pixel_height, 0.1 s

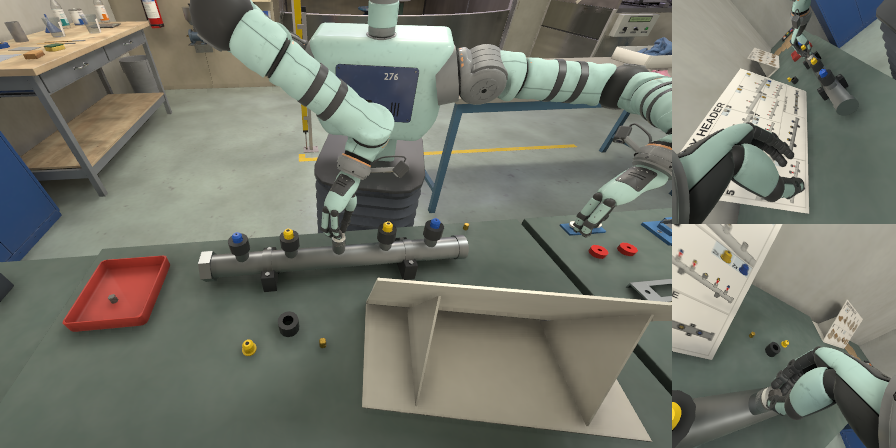R 8 407 452, 0 100 0, -67 0 -75, 8, tips 13 28 105, 20 48 105, 6 50 105. L 449 350 403, -1 100 0, 87 1 49, 25, tips 13 -21 105, 20 -58 106, 6 -58 106. Base. Camera 528, 0 65 76, 100 0 0

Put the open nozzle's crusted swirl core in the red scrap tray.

R338230121500499500492t499500500i500495500m499500500 L619229172500493499499t500500500
